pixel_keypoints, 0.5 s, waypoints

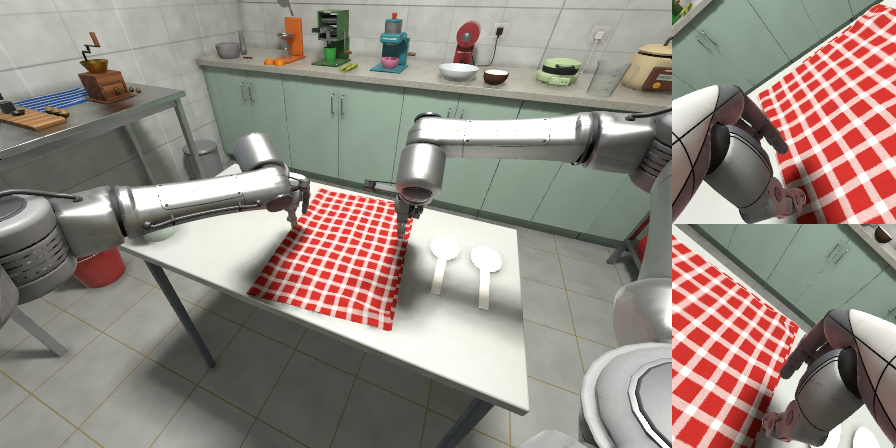R 162 3 705, -1 77 64, 32 -60 73, 25, tips 14 22 134, 16 79 135, 7 47 80, -11 43 71. L -93 -22 738, 0 78 63, -32 59 -74, 25, tips 14 -22 134, 17 -80 135, 7 -48 80, -11 -44 72. Head -21 39. Camera 532, 0 -77 -63

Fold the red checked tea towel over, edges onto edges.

R571445487561519482565499491t500501500i500500500m500500500r500500500 L459418533458486528466469534t500500500i500499500m500500500r500500500
